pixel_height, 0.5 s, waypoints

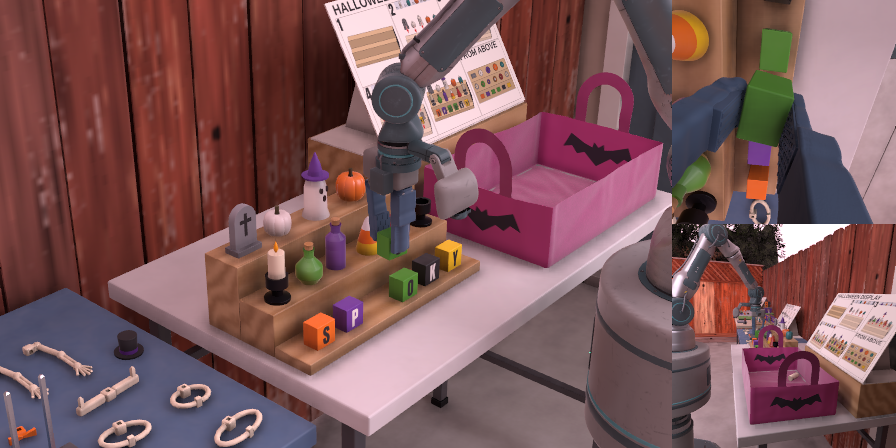R 93 726 1436, 1 100 1, 63 0 -78, 28. Base. Camera 861, 0 43 90, 100 1 0

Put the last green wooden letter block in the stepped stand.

R383289065499481502487 B500500500
